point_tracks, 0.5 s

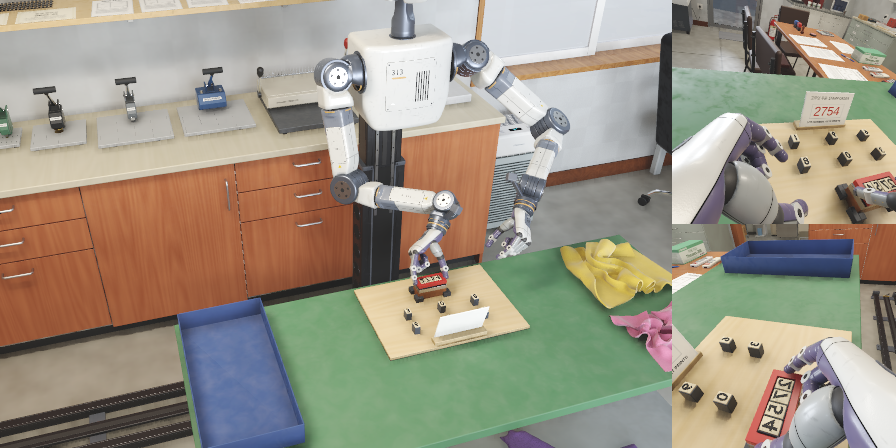R 264 151 1947, 20 97 -11, -95 17 -25, 54, tips 15 0 125, 16 93 126, 7 45 63, -10 43 56, -22 42 51. L 447 72 1947, -72 67 16, -30 -52 80, 28, tips 15 -17 124, 15 -76 126, 6 -43 74, -10 -40 66, -22 -39 59. Base. Camera 1260, -1 -84 -55
0: (419.7, 234.9, 1.960)
1: (440.8, 274.1, 1.957)
2: (416.7, 279.0, 1.938)
3: (0.015, 0.000, 0.125)
4: (0.016, 0.093, 0.126)
5: (0.007, 0.045, 0.063)
6: (-0.010, 0.043, 0.056)
7: (-0.022, 0.042, 0.051)
10: (526.9, 219.9, 1.928)
11: (490.0, 243.9, 1.966)
12: (498.2, 253.2, 1.928)
13: (0.015, -0.017, 0.124)
14: (0.015, -0.076, 0.126)
15: (0.006, -0.043, 0.074)
16: (-0.010, -0.040, 0.066)
17: (-0.022, -0.039, 0.059)
base: (0.000, 0.000, 0.000)

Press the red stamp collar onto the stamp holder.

0: (419.7, 236.4, 1.963)
1: (438.3, 276.0, 1.957)
2: (419.2, 279.9, 1.943)
3: (0.017, 0.037, 0.122)
4: (0.018, 0.055, 0.122)
6: (-0.010, 0.043, 0.055)
7: (-0.021, 0.041, 0.052)
14: (0.016, -0.076, 0.126)
17: (-0.021, -0.039, 0.059)
